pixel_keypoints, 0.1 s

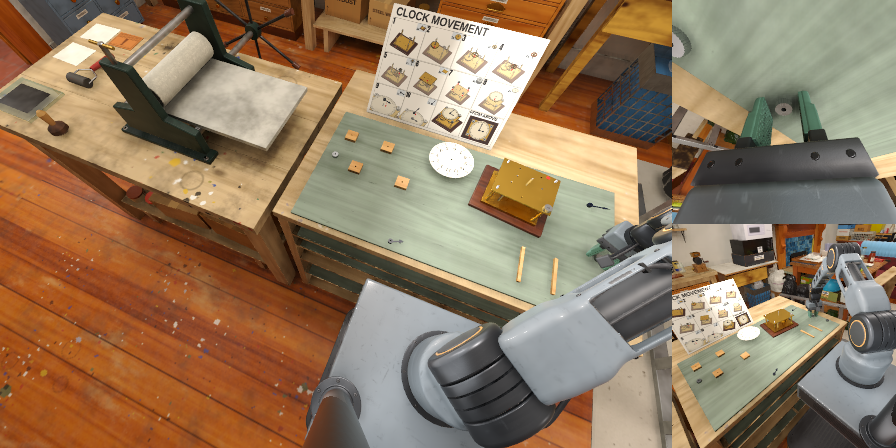R 679 84 742, 0 44 90, -60 -72 35, 34. Base. Camera 729, 0 -44 -90

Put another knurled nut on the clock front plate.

R808521503772560503753535502
